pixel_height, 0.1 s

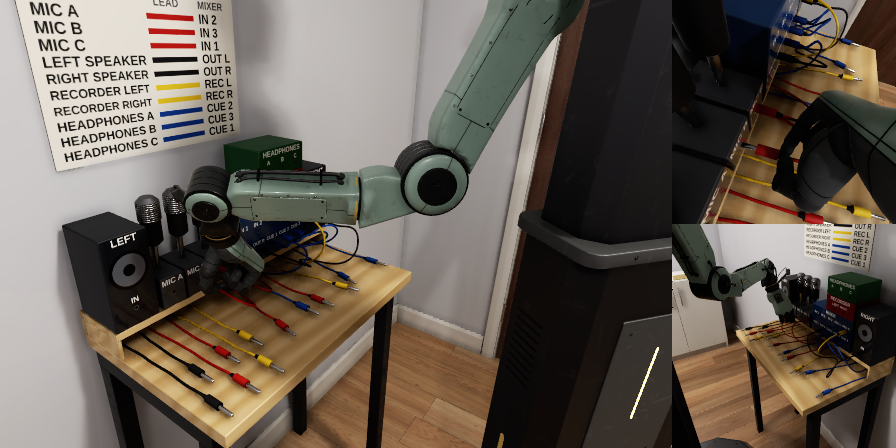R -226 463 730, -43 90 -2, 63 32 71, 0, tips 21 46 128, 25 65 130, 8 54 75, -14 51 67. Base. Camera 539, 1 39 92, 100 -2 0

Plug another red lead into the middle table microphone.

R216291078500499499500t502507497i501493497m500500500r500501500 B500500500
